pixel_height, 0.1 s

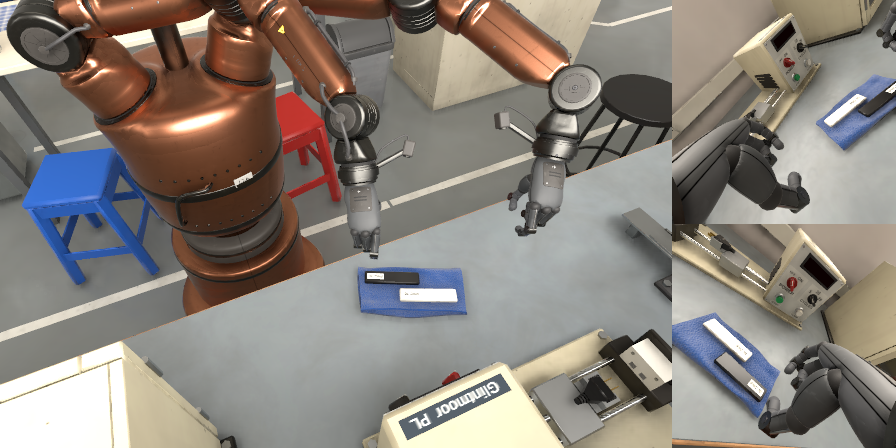R 45 576 421, 14 99 0, -5 0 -100, 21, tips 13 15 91, 14 62 91, 5 37 62, -8 34 56. L 279 549 442, -25 97 1, 4 0 100, 21, tips 13 -16 91, 14 -63 92, 5 -36 62, -8 -34 56. Camera 670, -3 78 63, 100 4 0

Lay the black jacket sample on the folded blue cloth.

R361228112500500500501t500501501i500500500m500500500r500500500 L513220120500500500501t500500500i500500500m500500500r500500500
